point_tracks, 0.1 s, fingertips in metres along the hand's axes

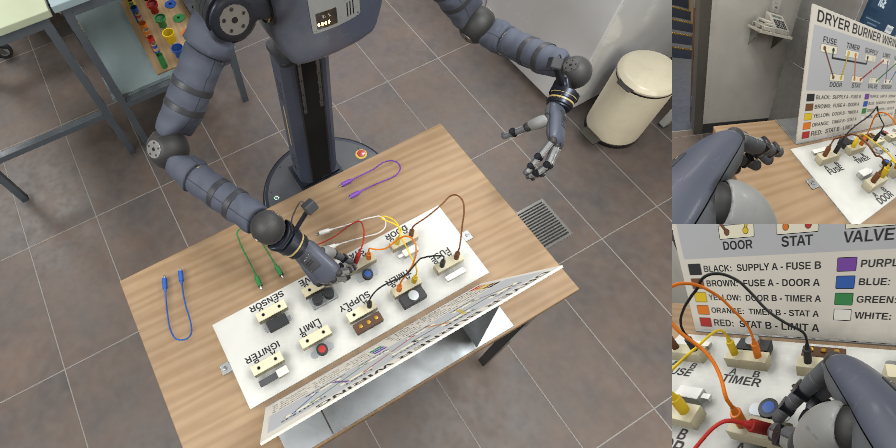R 33 92 1171, 62 5 79, 44 81 -39, 0, tips 15 40 124, 16 55 126, 6 43 71, -10 40 63, -21 39 57. L 421 -165 1183, -74 52 43, -27 -81 53, 96, tips 15 12 123, 21 -106 124, 4 -106 125, -13 -107 122, -28 -104 102. Camera 1131, -4 -46 -89
0: (315.7, 263.7, 1.077)
1: (347.5, 259.2, 1.175)
2: (351.4, 266.5, 1.167)
3 thumb: (0.015, 0.040, 0.124)
4 index: (0.016, 0.055, 0.126)
5 middle: (0.006, 0.043, 0.071)
6 ring: (-0.010, 0.040, 0.063)
7 little: (-0.021, 0.039, 0.057)
10: (564.6, 120.5, 1.131)
11: (505.5, 134.2, 1.213)
12: (528.2, 170.8, 1.152)
13 thumb: (0.015, 0.012, 0.123)
14 index: (0.021, -0.106, 0.124)
15 middle: (0.004, -0.106, 0.125)
16 ring: (-0.013, -0.107, 0.122)
17 little: (-0.028, -0.104, 0.102)

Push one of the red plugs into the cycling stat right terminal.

0: (317.0, 261.1, 1.074)
1: (346.5, 257.1, 1.176)
2: (352.5, 267.8, 1.164)
3 thumb: (0.015, 0.029, 0.124)
4 index: (0.015, 0.065, 0.125)
5 middle: (0.006, 0.043, 0.075)
6 ring: (-0.010, 0.040, 0.065)
7 little: (-0.021, 0.039, 0.059)
10: (564.5, 120.5, 1.131)
11: (505.4, 134.3, 1.213)
12: (528.2, 170.9, 1.152)
